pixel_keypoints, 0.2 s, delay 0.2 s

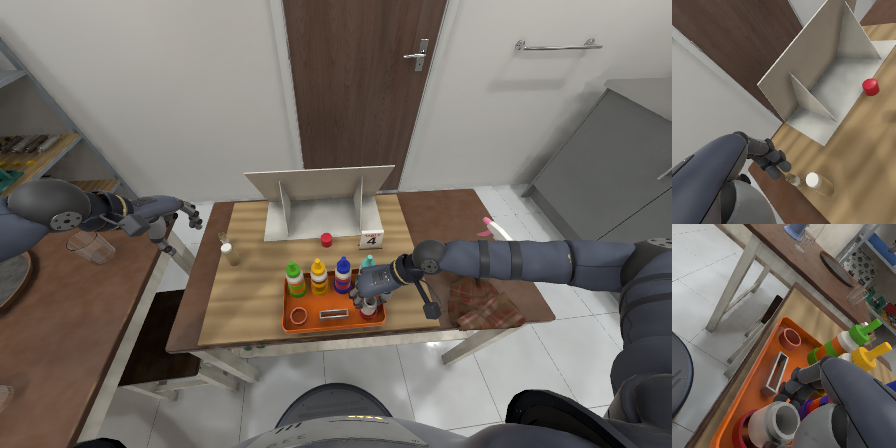R 86 204 638, -3 63 78, -100 3 -6, 32, tips 15 22 124, 23 69 125, 6 67 125, -10 43 56, -22 42 51. L -338 27 541, 0 64 77, -30 73 -61, 60, tips 15 -9 125, 24 -84 126, 6 -84 126, -10 -40 66, -21 -39 59. Base. Camera 703, 0 -64 -77

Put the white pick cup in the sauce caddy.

R538587499539616498526617501t502521494i499490498m500490497r500500500l500500500 L317458501334540497360495504t500500500i500500500m500500500l500500500 B500500500
